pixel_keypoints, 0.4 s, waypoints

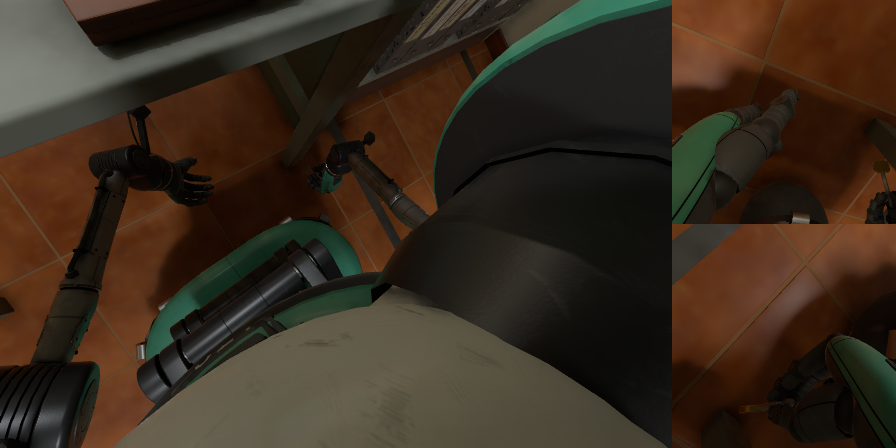R -58 -159 857, -65 -32 69, 29 74 61, 0, tips 15 41 124, 22 53 126, 4 54 125, -12 48 122, -28 50 109. L -269 -102 652, 71 0 70, 70 -7 -71, 0, tips 65 -96 79, 23 -80 105, 5 -84 111, -13 -79 106, -32 -69 91. Base. Head -40 62. Camera 949, 33 -6 -94

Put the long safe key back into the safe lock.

R508431490480417490482425491t502510497i499494498m500497499r500500500l500500500 L324424500i500500500m500500500r500500500l500500501 B500500500 E499500
